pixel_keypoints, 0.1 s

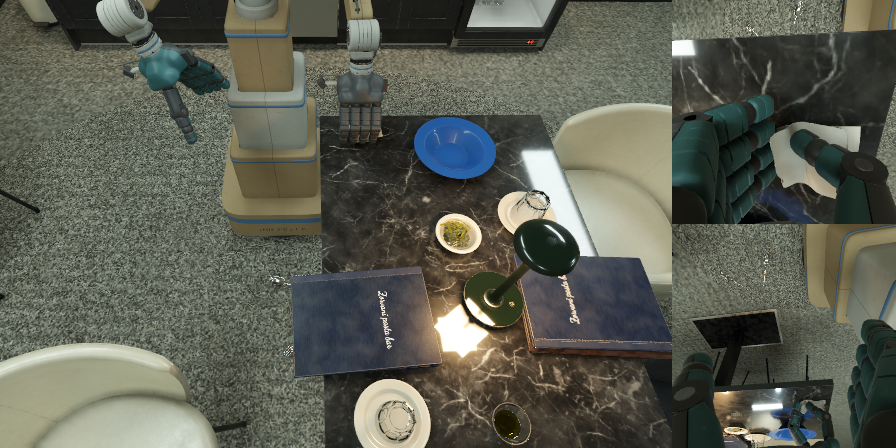R -357 -305 1046, 35 52 78, 11 -85 51, 156, tips 0 -96 181, 43 93 184, 14 93 184, -14 93 184, -43 93 184. L 63 -270 1163, -1 74 68, -4 -68 73, 16, tips 0 21 179, 43 -21 183, 14 -21 183, -14 -21 183, -43 -21 183. Camera 1630, 2 -51 -86

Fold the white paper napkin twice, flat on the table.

R334270500t500500500i500500500m500500500r500500500l500500500 L523303502520355505521368499t500510503i500500500m500500500r500500500l500500500
